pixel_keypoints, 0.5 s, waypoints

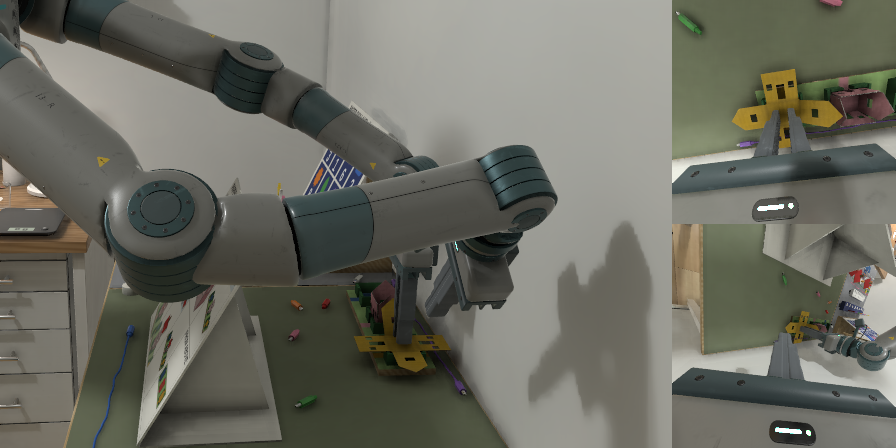R 127 102 1024, -19 53 83, -14 -85 51, 0. L 110 179 1345, -4 95 30, -13 -30 94, 15. Base. Camera 1412, 5 -95 -29

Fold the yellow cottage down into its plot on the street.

L570564503563660501566671504 B500500500
